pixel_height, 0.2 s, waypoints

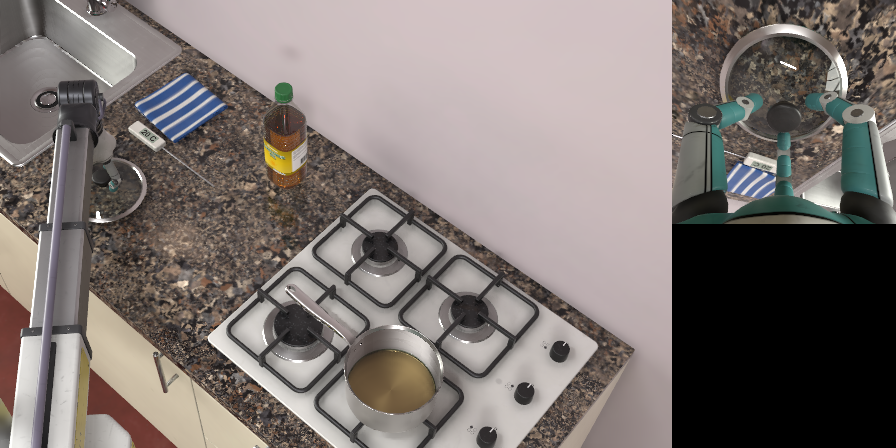R -473 1638 1297, 0 100 0, -75 0 66, 56, tips 0 -36 146, 31 18 147, -31 18 147. Camera 1686, 1 81 58, 100 -2 0

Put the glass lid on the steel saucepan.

R100176048500500500494t500504500i496498500m504498500
